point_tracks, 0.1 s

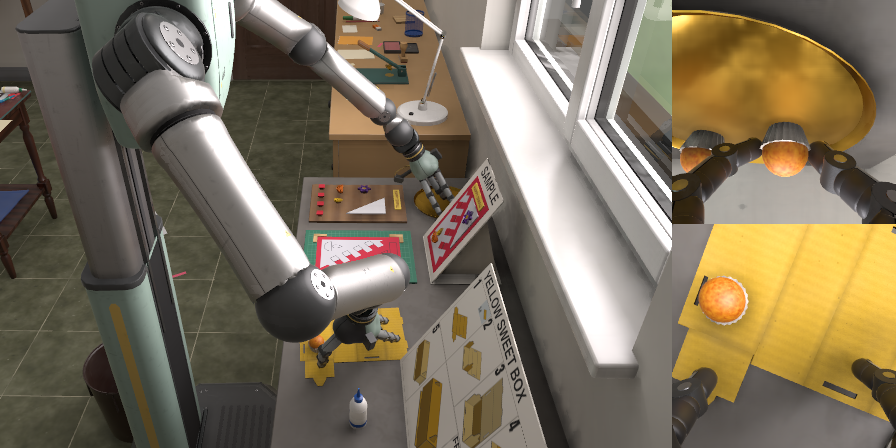R 25 259 1245, -14 63 76, 87 -30 40, 100, tips 0 -60 145, 23 103 129, 0 58 146, -23 103 129. L 315 -95 1745, 62 67 42, 7 -58 81, 31, tips 0 26 145, 23 -100 131, 0 -23 146, -23 -97 134. Base. Camera 963, -1 -81 -58
0: (356.5, 319.3, 1.153)
1: (321.3, 360.6, 1.220)
2: (371.6, 338.4, 1.269)
3: (0.000, -0.060, 0.145)
4: (0.023, 0.103, 0.129)
5: (0.000, 0.058, 0.146)
6: (-0.023, 0.103, 0.129)
10: (421.1, 160.6, 1.695)
11: (443.6, 185.5, 1.766)
12: (445.0, 194.9, 1.724)
13: (0.000, 0.026, 0.145)
14: (0.023, -0.100, 0.131)
15: (0.000, -0.023, 0.146)
16: (-0.023, -0.097, 0.134)
base: (0.000, 0.000, 0.000)

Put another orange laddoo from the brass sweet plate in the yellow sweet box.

0: (356.6, 319.4, 1.153)
1: (321.4, 360.6, 1.221)
2: (371.7, 338.4, 1.269)
10: (421.1, 160.6, 1.694)
11: (443.8, 186.8, 1.760)
12: (444.8, 193.5, 1.730)
13: (0.000, 0.021, 0.143)
14: (0.023, -0.094, 0.136)
15: (0.000, -0.015, 0.144)
16: (-0.023, -0.093, 0.137)
